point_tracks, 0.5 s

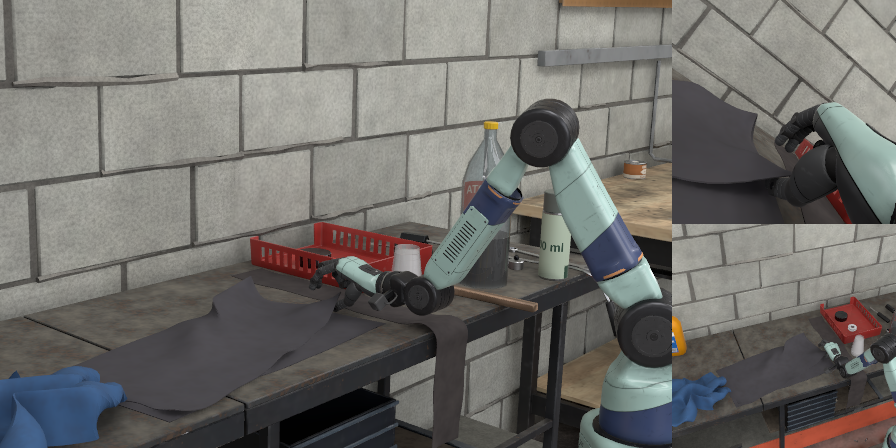R -24 142 2046, -64 51 58, -50 -84 20, 36, tips 15 21 125, 23 73 125, 6 72 125, -10 40 66, -21 39 59. Camera 1524, 2 -98 -22
0: (362.3, 264.8, 1.976)
1: (329.9, 306.6, 2.040)
2: (315.8, 282.2, 2.051)
3: (0.015, 0.021, 0.125)
4: (0.023, 0.073, 0.125)
5: (0.006, 0.072, 0.125)
6: (-0.010, 0.040, 0.066)
7: (-0.021, 0.039, 0.059)

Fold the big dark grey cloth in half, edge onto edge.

0: (358.5, 264.8, 1.975)
1: (326.3, 306.6, 2.039)
2: (312.1, 282.2, 2.050)
3: (0.015, 0.021, 0.124)
7: (-0.020, 0.039, 0.060)
